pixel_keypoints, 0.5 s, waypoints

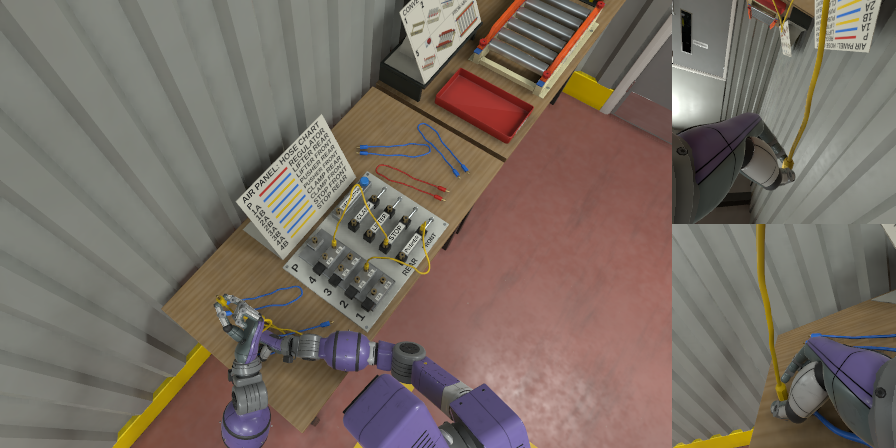R -279 414 1489, -70 65 29, -58 -75 30, 18, tips 14 24 124, 15 70 125, 6 44 74, -10 40 66. L -252 178 1069, -61 -73 -29, -67 68 -30, 3, tips 15 -35 125, 16 -59 126, 7 -46 62, -10 -43 56. Base. Camera 2370, -2 -43 -90

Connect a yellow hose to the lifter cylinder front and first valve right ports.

R437663502413701501408690498t501505500i500495500m500499501r500500499 L423669500385620500391613499t501482494i503518493r500500500 B500500500
